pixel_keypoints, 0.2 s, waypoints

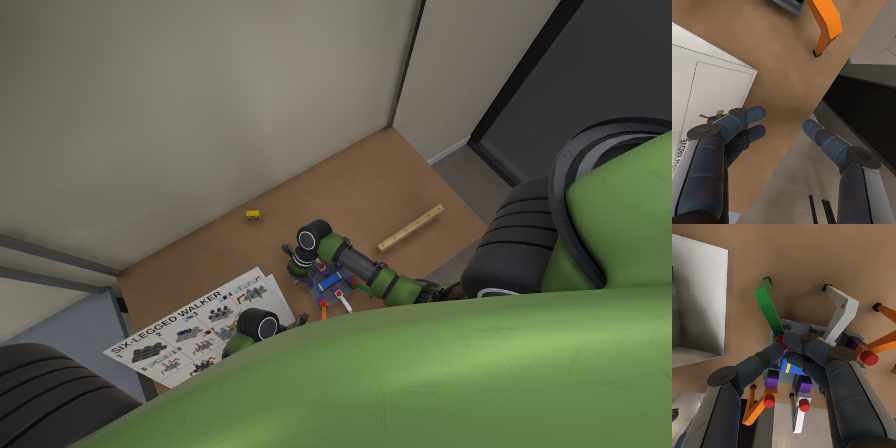R -100 165 903, 0 38 93, 64 -71 29, 0, tips 0 -9 144, 12 8 146, -12 8 146. L -123 356 815, -1 38 93, 82 54 -21, 40, tips 0 29 146, 12 -28 147, -12 -28 147. Base. Camera 1005, 0 -38 -93

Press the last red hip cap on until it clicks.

R465560499465580495473565502t500489501i500511501m500511501 L452677500t500500500i500500500m500500500 B500501500
